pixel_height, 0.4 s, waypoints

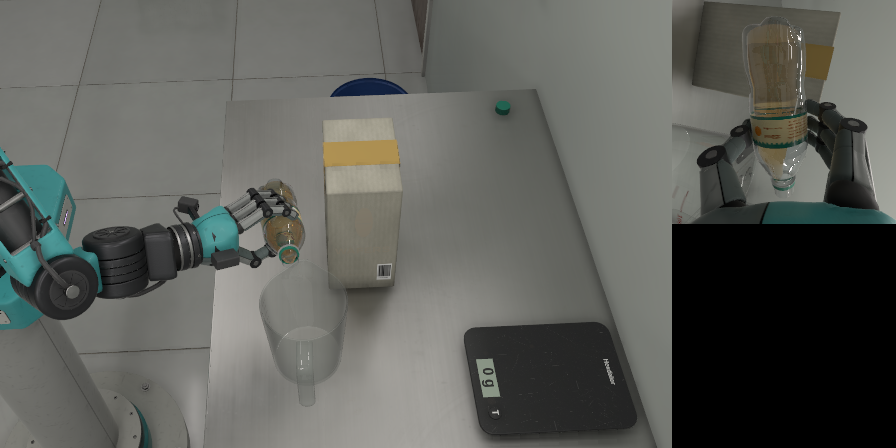R -82 783 642, 86 24 45, 13 -95 27, 48, tips 0 -36 121, 19 26 123, 0 27 123, -19 26 123. Camera 976, -1 77 63, 100 1 0

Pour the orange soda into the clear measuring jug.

R283221196522506509485t500524494i500487497m500486497r500487497
